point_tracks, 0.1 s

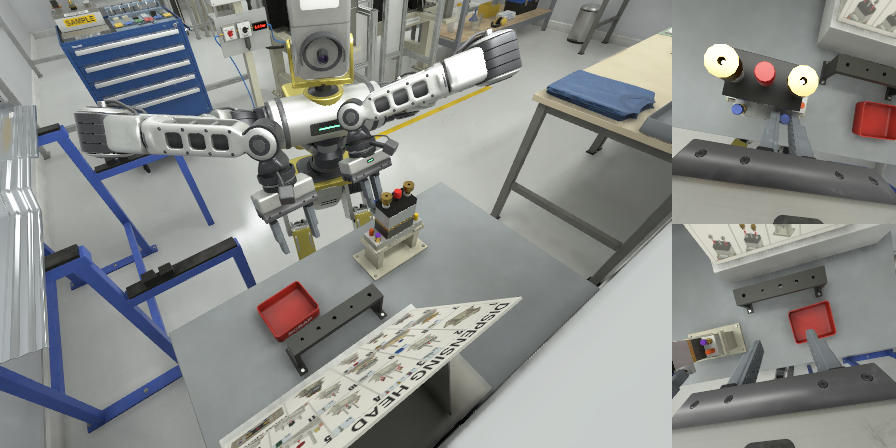R -73 31 650, 24 84 49, -83 44 -35, 60. L 95 -55 774, 28 87 41, -83 44 -35, 13. Base. Camera 714, -5 -68 -73
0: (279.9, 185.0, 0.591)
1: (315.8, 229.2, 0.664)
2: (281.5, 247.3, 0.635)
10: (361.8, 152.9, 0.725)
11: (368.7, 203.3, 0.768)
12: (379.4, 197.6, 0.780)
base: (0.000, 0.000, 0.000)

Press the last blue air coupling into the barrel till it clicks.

0: (279.9, 185.2, 0.591)
1: (315.8, 229.4, 0.663)
2: (281.5, 247.6, 0.635)
10: (361.9, 155.9, 0.729)
11: (370.7, 204.7, 0.775)
12: (377.1, 201.3, 0.783)
base: (0.000, 0.000, -0.001)
